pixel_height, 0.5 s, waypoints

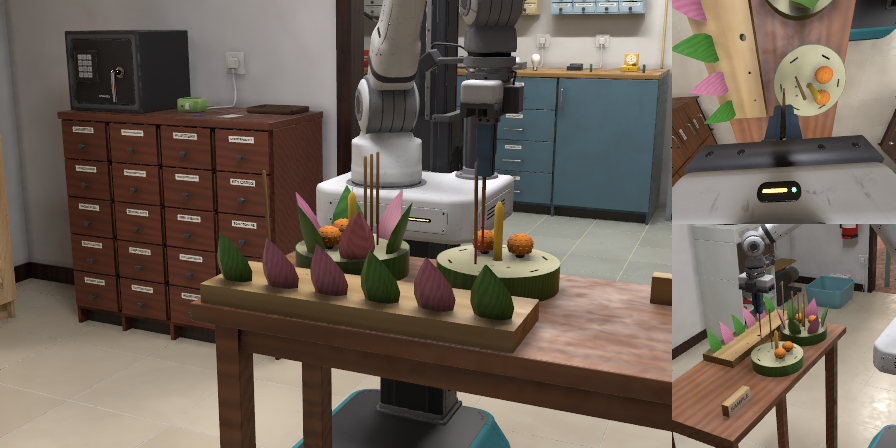R 206 199 1165, 0 100 0, 42 0 91, 4. Base. Camera 388, 0 23 97, 100 1 0

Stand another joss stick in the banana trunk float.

R493176171500500499496 B500500500
